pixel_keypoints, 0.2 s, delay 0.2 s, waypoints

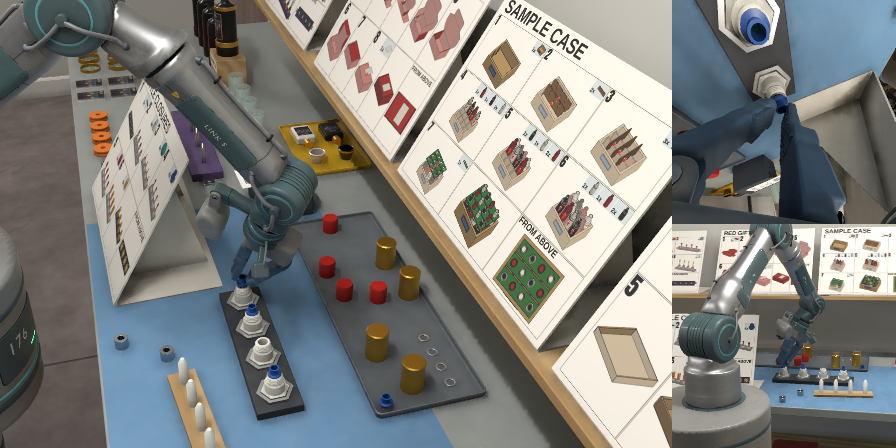R -161 81 1356, -36 52 77, -89 -45 -11, 12. Base. Camera 881, 2 -84 -54

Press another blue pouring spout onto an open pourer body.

R425520502411577501400570502 B501500500
